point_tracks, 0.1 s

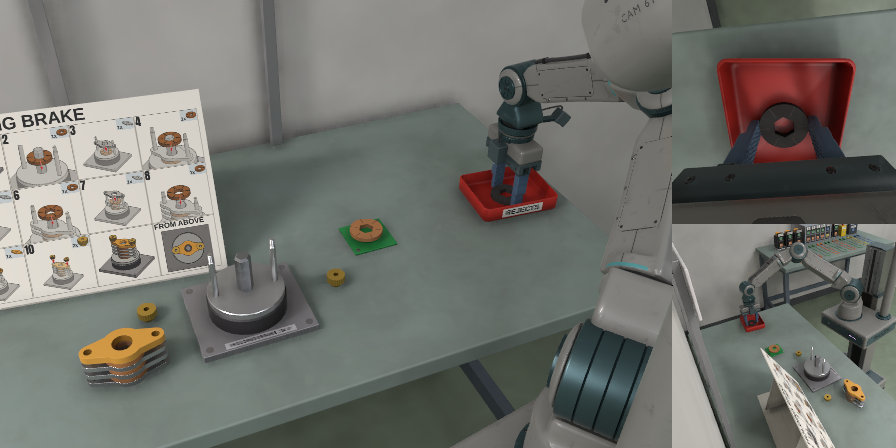R 324 -64 1370, 1 79 61, 37 57 -74, 56. Camera 1657, -1 -79 -61
0: (514.9, 134.6, 1.297)
1: (495.1, 178.9, 1.398)
2: (517.0, 200.3, 1.342)

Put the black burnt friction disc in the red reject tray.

0: (514.8, 135.1, 1.297)
1: (496.4, 180.6, 1.395)
2: (515.4, 199.3, 1.346)
